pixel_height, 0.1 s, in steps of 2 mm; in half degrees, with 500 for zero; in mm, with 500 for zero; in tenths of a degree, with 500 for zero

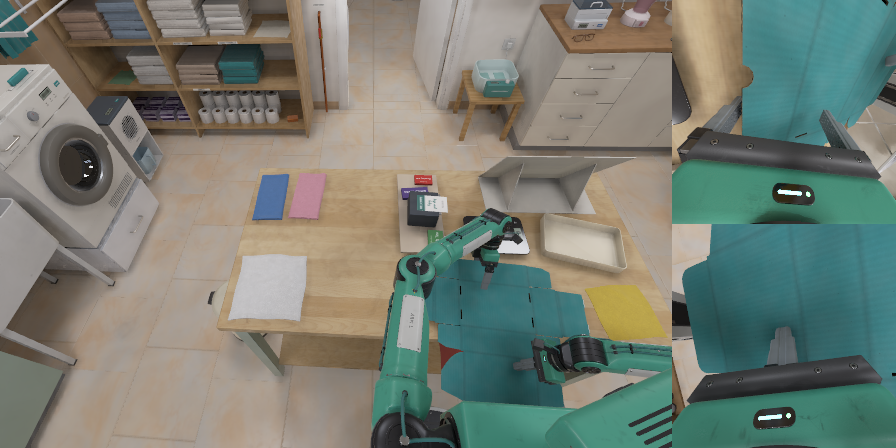R 501 1103 241, -47 88 6, 12 0 99, 0. L 446 1064 531, -6 91 -42, -12 -42 -90, 110. Base. Camera 1988, -4 81 58, 100 5 0

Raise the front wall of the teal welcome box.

R518365442 L479275462501499499500
